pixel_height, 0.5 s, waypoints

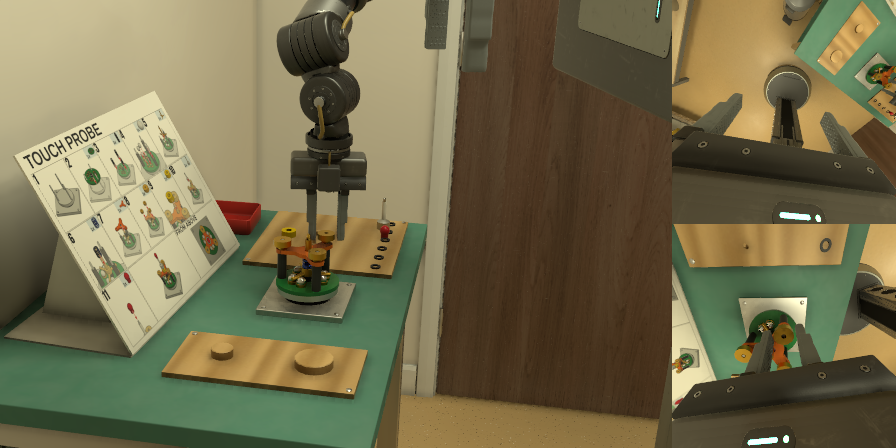R 0 496 1326, 0 100 0, 100 0 4, 32. L 114 140 875, 0 100 0, -18 0 98, 110. Camera 592, 1 34 94, 100 -3 0

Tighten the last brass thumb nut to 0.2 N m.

R325230097500362500500 L453046452
